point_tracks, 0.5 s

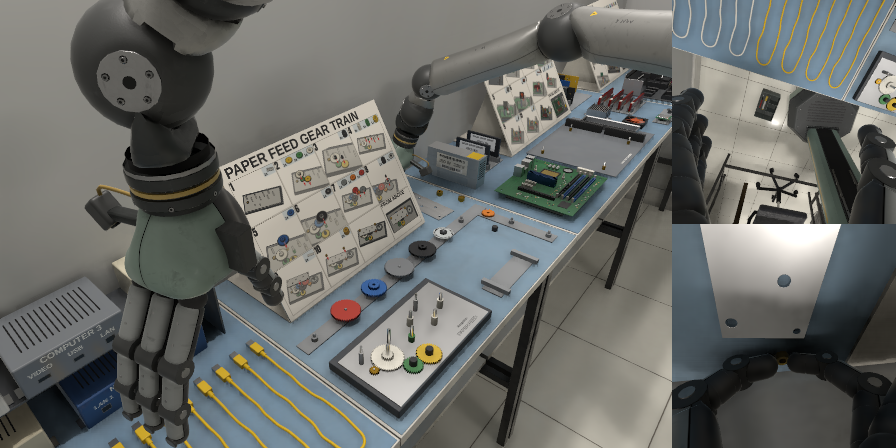R 124 -88 1257, -26 75 61, -60 37 -71, 7, tips 0 -14 129, 23 103 129, 0 10 131, -23 102 129. L -98 102 410, 5 83 55, 49 -50 71, 126, tips 0 76 145, 23 -74 147, 0 -74 147, -23 -74 147. Base. Camera 1426, -5 -83 -55
0: (398.8, 150.3, 1.184)
1: (385.6, 187.5, 1.267)
2: (380.2, 190.8, 1.248)
3: (0.000, -0.014, 0.129)
4: (0.023, 0.103, 0.129)
5: (0.000, 0.010, 0.131)
6: (-0.023, 0.102, 0.129)
10: (187.5, 225.3, 0.344)
11: (269.7, 291.7, 0.462)
12: (152.8, 410.5, 0.358)
13: (0.000, 0.076, 0.145)
14: (0.023, -0.074, 0.147)
15: (0.000, -0.074, 0.147)
16: (-0.023, -0.074, 0.147)
base: (0.000, 0.000, 0.000)

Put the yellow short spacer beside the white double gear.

0: (398.8, 150.6, 1.184)
1: (384.9, 188.2, 1.265)
2: (380.8, 190.7, 1.250)
3: (0.000, -0.012, 0.127)
4: (0.023, 0.095, 0.136)
5: (0.000, 0.005, 0.129)
6: (-0.023, 0.095, 0.135)
10: (187.4, 225.1, 0.345)
11: (269.7, 291.5, 0.462)
12: (152.8, 410.3, 0.358)
base: (0.000, 0.000, 0.001)
